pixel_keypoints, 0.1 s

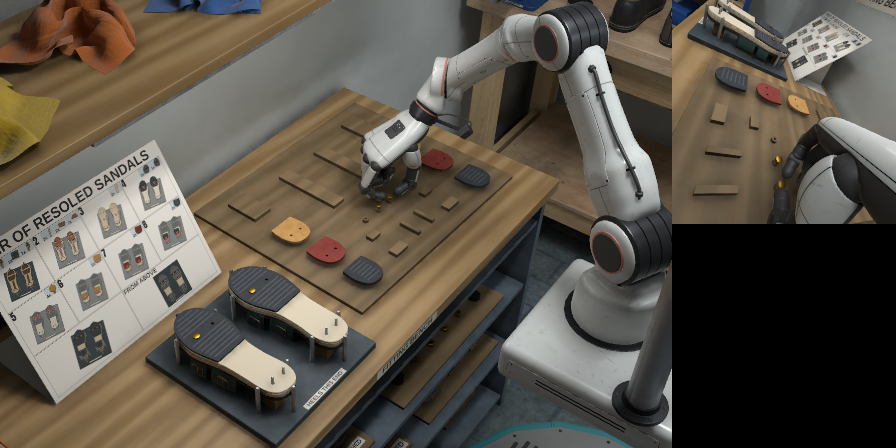R 116 -58 2036, -1 75 66, -92 25 -29, 6, tips 25 47 155, 26 87 156, 9 62 106, -14 57 94, -31 55 85. Base. Camera 2130, 2 -75 -66

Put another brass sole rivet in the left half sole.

R554393500556457499547460500t500503500i500498500m500500500l500500500 B500500500
